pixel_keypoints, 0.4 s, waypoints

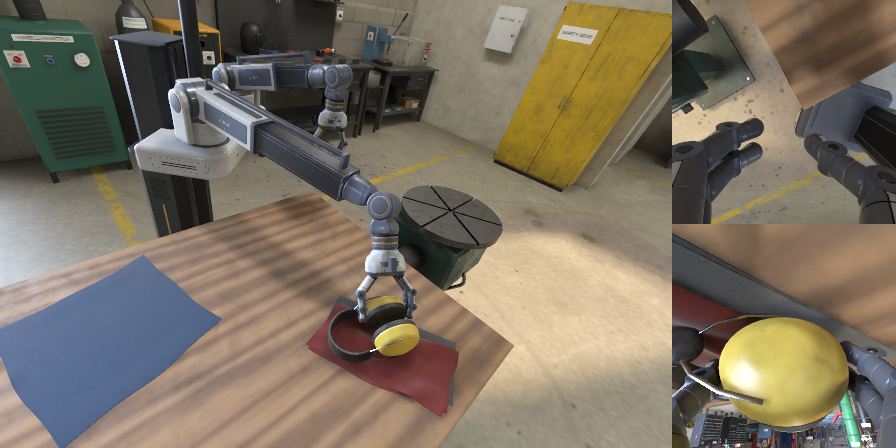R 114 203 701, 2 100 2, 96 -2 26, 91, tips 0 -56 145, 12 52 147, -12 52 147. L -26 -250 1065, -14 79 59, -98 -2 -21, 34, tips 0 26 145, 12 -25 147, -12 -26 147. Camera 609, 14 -79 -60

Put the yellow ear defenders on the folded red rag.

R548553500523636498572627502t500492500i500509500m500509500 L496340500482391499500392501t500500500i500500499m500500500
